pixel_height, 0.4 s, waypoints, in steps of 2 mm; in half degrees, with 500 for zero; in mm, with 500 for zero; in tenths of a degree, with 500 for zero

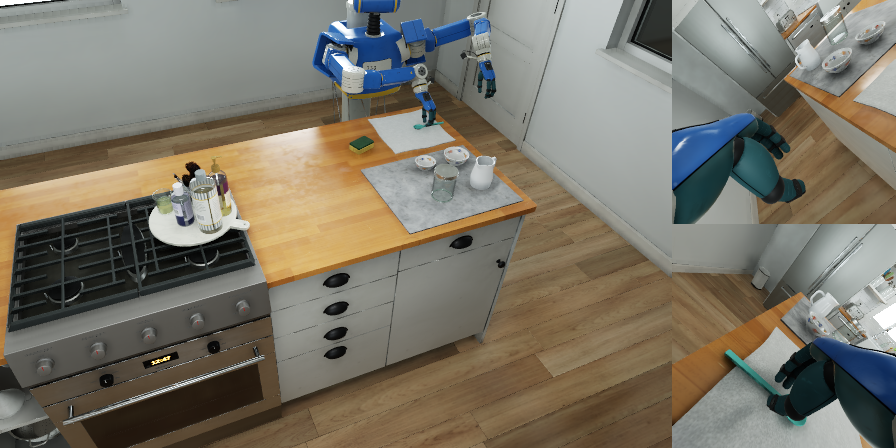R 430 1206 2068, 0 100 -2, 39 -2 -92, 20, tips 15 29 124, 21 64 125, 4 65 125. L 685 1093 2134, 1 100 -2, -36 3 93, 44, tips 15 -17 124, 21 -76 125, 4 -76 125. Base. Camera 2147, 1 67 75, 100 -1 0

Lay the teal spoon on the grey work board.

R425124463501500500502t500499500i500501500m500500500 L483092527500500500499t501500500i500500500m500500500 B500500500
